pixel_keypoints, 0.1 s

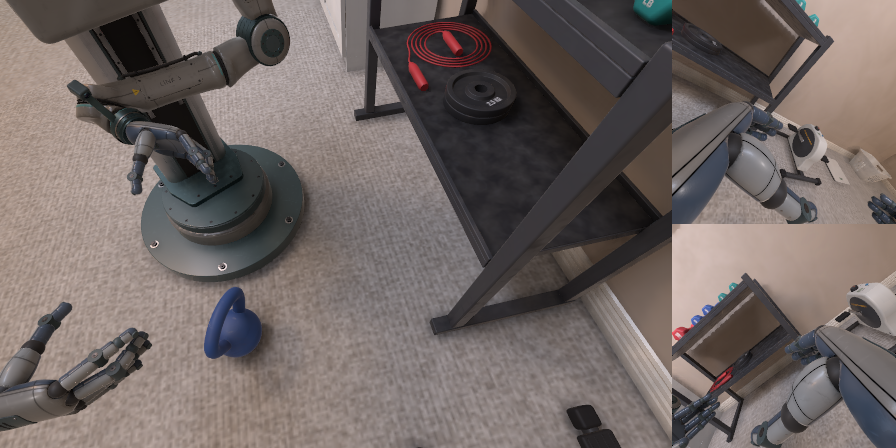R -303 128 418, 31 -70 64, 95 22 -22, 93, tips 15 -10 122, 21 103 119, 4 105 123, -13 105 119, -28 102 98. L -269 -75 547, 30 90 -33, -95 26 -16, 93, tips 15 10 122, 21 -103 119, 4 -105 123, -13 -106 119, -28 -102 98. Camera 927, -5 -53 -84

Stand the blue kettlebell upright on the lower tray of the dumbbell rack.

R171807508223633502294670507 L315358469292462477363431475i500500500m500500500
